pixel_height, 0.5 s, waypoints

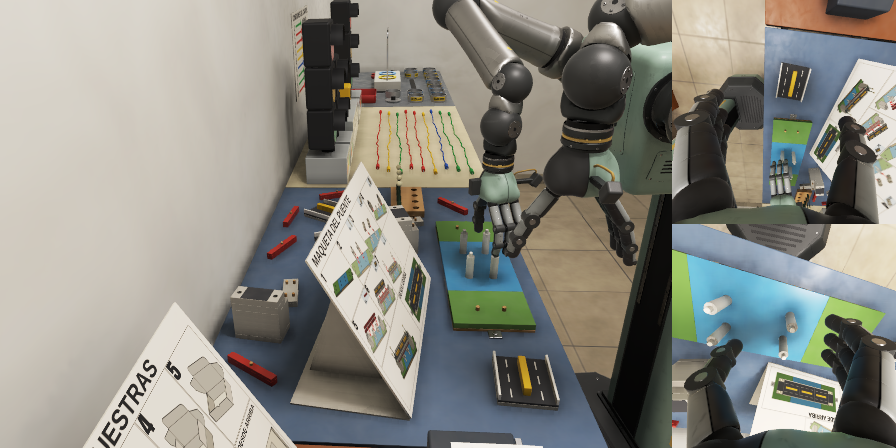R 307 527 1036, 1 100 -2, 25 -3 -97, 97, tips 0 -59 146, 23 54 147, 0 55 147, -23 54 147. L 312 371 689, 0 100 0, -100 0 6, 126, tips 0 76 145, 23 -74 147, 0 -74 147, -23 -74 147. Base. Camera 636, -1 43 90, 100 3 0

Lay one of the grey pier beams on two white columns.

R474217122503502501468t500514499i500478500m500479500r500478500 L567246265 B500500500
